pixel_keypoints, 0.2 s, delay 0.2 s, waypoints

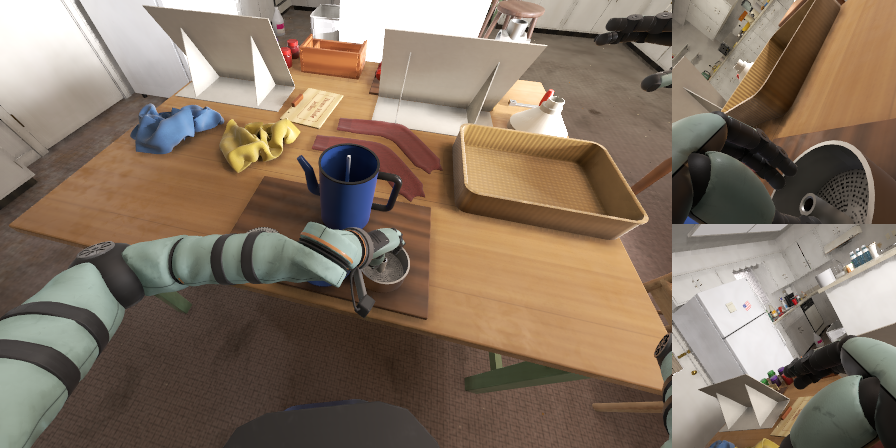R 291 -167 250, -97 -5 25, 17 -85 50, 81, tips 13 -10 103, 18 89 104, 3 90 105. L 95 64 499, 17 43 89, -77 62 -16, 33, tips 12 -17 105, 17 -63 105, 4 -62 105. Camera 1270, 2 -60 -80

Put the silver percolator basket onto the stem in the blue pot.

R908219499816288500775208499 L545519537540560533551547526t500488500i500512500m500512500
